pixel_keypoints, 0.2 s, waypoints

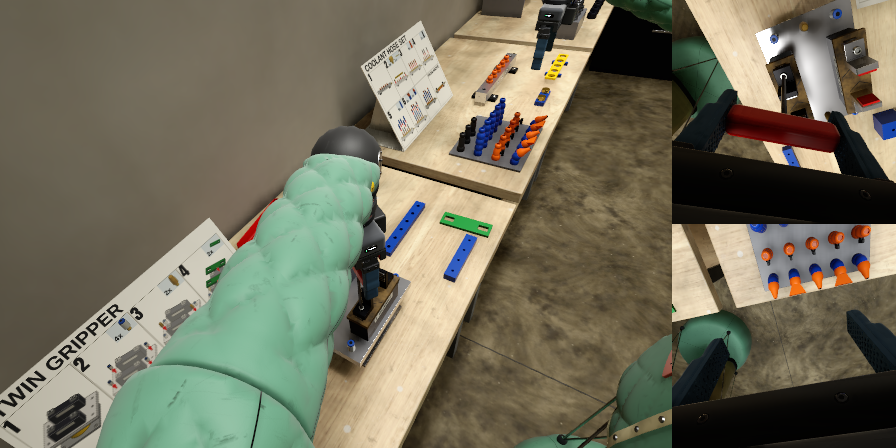R 516 -422 957, 11 71 69, 54 -63 56, 110. L 35 73 611, 10 71 70, -39 -62 69, 83. Base. Camera 738, -11 -71 -70

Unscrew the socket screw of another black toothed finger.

R718167500 L515485502503549479541585526
